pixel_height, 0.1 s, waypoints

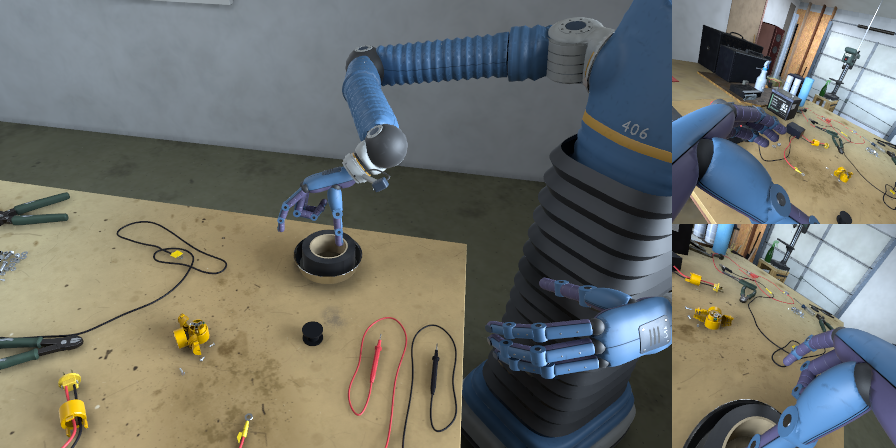R -54 640 816, -26 92 -28, -97 -25 7, 75, tips 15 -21 141, 15 103 143, 6 34 80, -9 31 71. L 233 455 430, -70 40 59, 68 12 72, 116, tips 15 27 139, 23 -111 142, 6 -111 142, -11 -111 137. Camera 749, 0 60 80, 100 0 0

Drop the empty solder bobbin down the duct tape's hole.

R311239109501503500492t500507500i500494500m500500500r500500501 L524306294
